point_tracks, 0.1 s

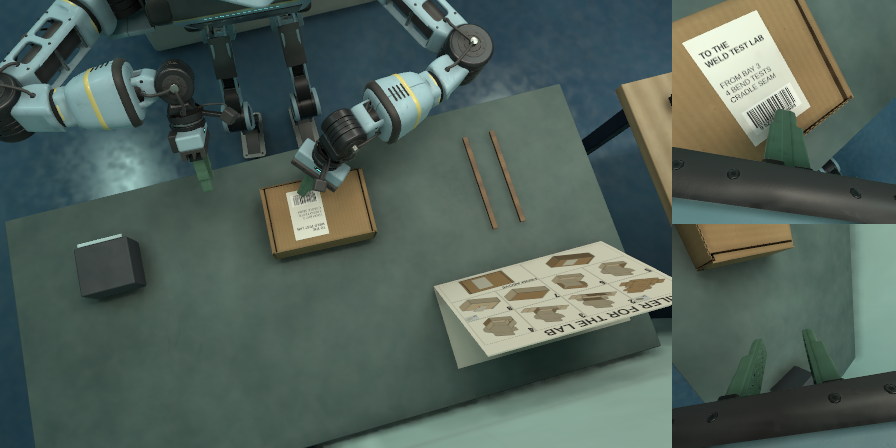R -266 -91 1041, 14 82 55, 15 53 -83, 40. L -73 -77 1134, -42 48 77, -82 -56 -10, 0. Base. Camera 1986, 1 -21 -98
0: (188.9, 125.1, 0.975)
1: (207.3, 172.6, 1.066)
2: (205.6, 185.9, 1.016)
10: (324.5, 158.0, 1.042)
11: (299.1, 186.2, 1.133)
12: (306.4, 191.3, 1.135)
base: (0.000, 0.000, 0.000)

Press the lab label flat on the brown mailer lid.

0: (189.0, 125.4, 0.975)
1: (207.4, 172.8, 1.066)
2: (205.7, 186.1, 1.016)
10: (325.5, 156.7, 1.035)
11: (300.0, 184.9, 1.127)
12: (307.4, 190.0, 1.129)
